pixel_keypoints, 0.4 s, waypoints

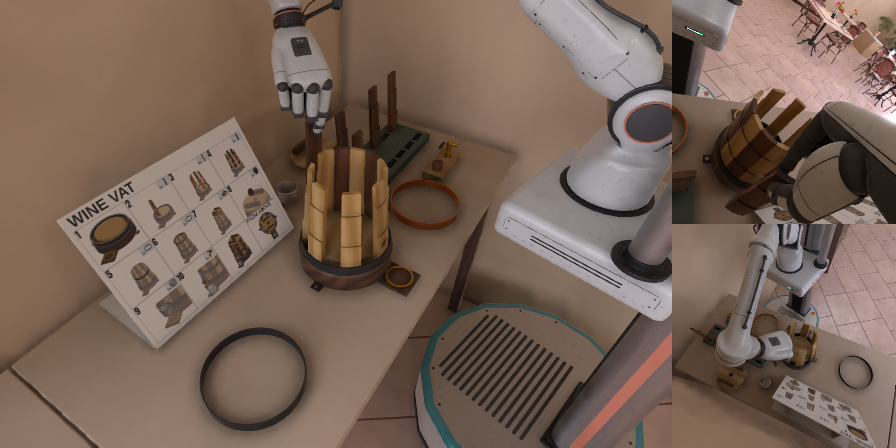R -46 -217 968, 0 72 70, 32 66 -68, 0, tips 21 51 176, 23 78 178, 9 64 89, -15 61 79, -31 59 72. Camera 1533, 0 -73 -68

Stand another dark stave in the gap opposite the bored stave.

R467290456468368458473373461t503515495i502486495m500500500r500500499l501499501
